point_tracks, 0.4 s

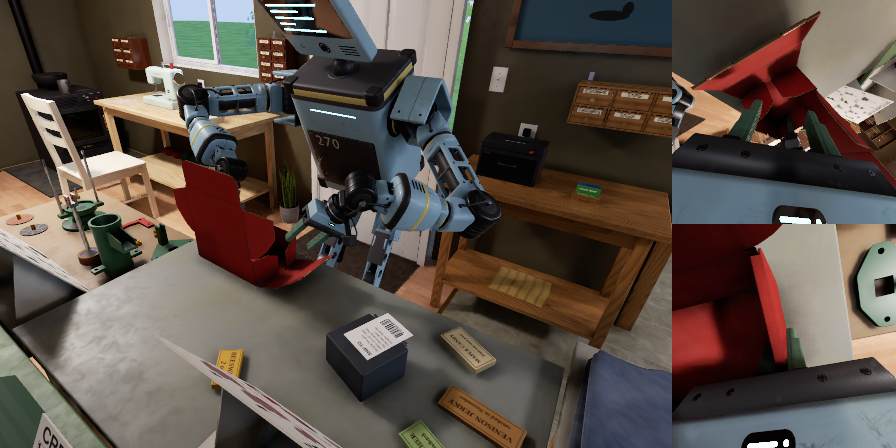R -349 41 1150, -22 95 21, -81 -30 51, 9. L -87 41 949, -68 55 48, -71 -33 -62, 60. Base. Camera 1424, 2 -88 -48
0: (225.8, 198.0, 1.125)
1: (222.4, 238.0, 1.142)
2: (216.2, 235.0, 1.157)
10: (332.9, 212.3, 0.891)
11: (287.5, 234.5, 0.924)
12: (312.2, 244.3, 0.974)
base: (0.000, 0.000, 0.000)

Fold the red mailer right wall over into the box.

0: (225.6, 199.0, 1.125)
1: (221.4, 238.4, 1.146)
2: (217.1, 236.3, 1.156)
10: (322.3, 223.7, 0.926)
11: (280.3, 249.7, 0.952)
12: (302.9, 252.2, 1.012)
